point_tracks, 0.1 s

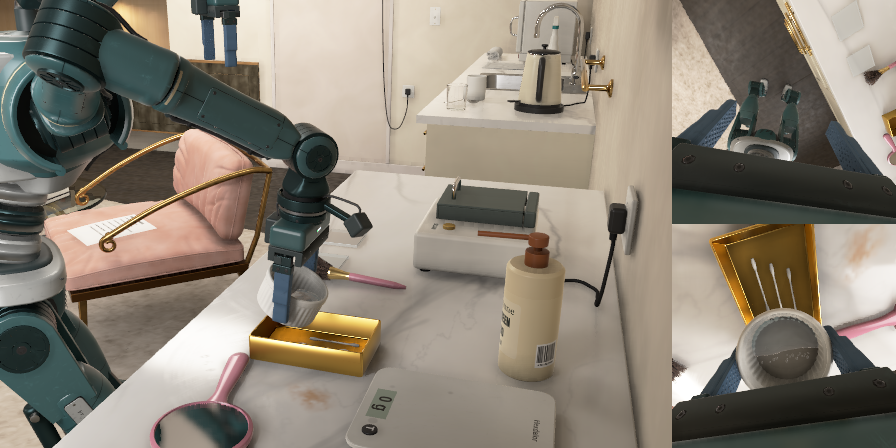R -57 101 987, -11 93 36, -30 32 -90, 89. L -217 -312 1346, 0 94 33, 46 30 -84, 110. Camera 1410, 0 -94 -33
0: (301.3, 215.0, 0.943)
1: (306.7, 280.8, 1.036)
2: (278.8, 313.7, 0.938)
10: (215.3, -12.0, 1.306)
11: (230.7, 59.3, 1.292)
12: (207.7, 52.2, 1.400)

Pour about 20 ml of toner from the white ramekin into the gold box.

0: (308.5, 217.1, 0.941)
1: (304.9, 282.1, 1.032)
2: (279.5, 312.0, 0.943)
